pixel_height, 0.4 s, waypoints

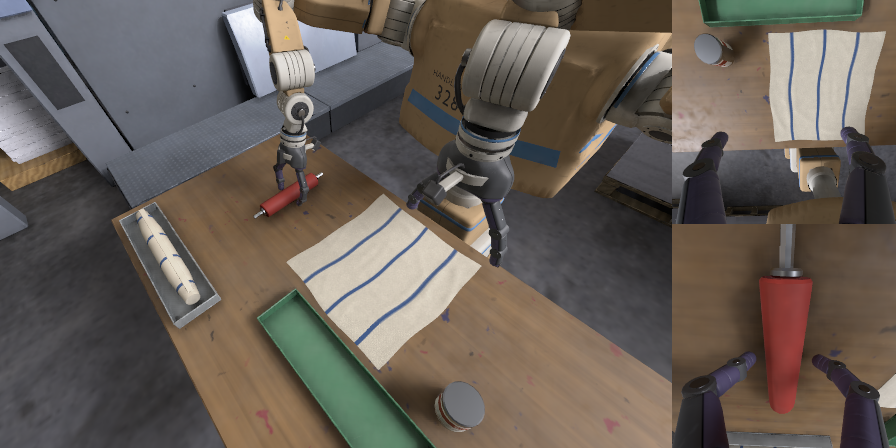R -156 572 584, -20 97 -17, 67 1 -74, 65, tips 0 -41 146, 0 41 147. L 153 367 286, 0 100 0, -66 0 75, 126, tips 0 75 146, 0 -74 147. Base. Camera 596, -4 77 63, 100 6 0

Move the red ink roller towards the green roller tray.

R289192024500500500485t500508500i500492500 L451227229500500500500 B500500500
